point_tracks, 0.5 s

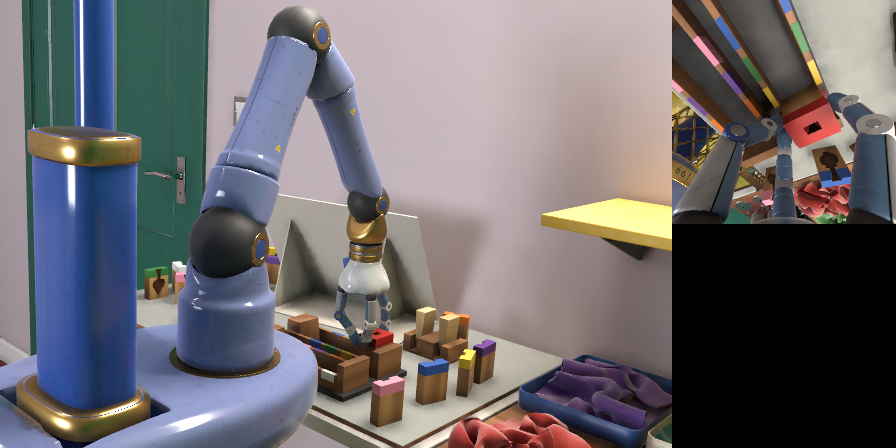R 46 207 1419, -4 98 20, 98 8 -20, 36, tips 0 -8 146, 54 30 148, -7 5 146. Base. Camera 574, 6 -98 -20
0: (363.7, 273.2, 1.395)
1: (345.4, 335.0, 1.425)
2: (375.6, 338.5, 1.413)
3: (0.000, -0.008, 0.146)
4: (0.054, 0.030, 0.148)
5: (-0.007, 0.005, 0.146)
base: (0.000, 0.000, 0.000)

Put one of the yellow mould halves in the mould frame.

0: (364.3, 273.5, 1.395)
1: (342.2, 334.7, 1.426)
2: (378.9, 339.3, 1.412)
3: (0.000, -0.012, 0.146)
4: (0.063, 0.036, 0.147)
5: (-0.010, 0.006, 0.147)
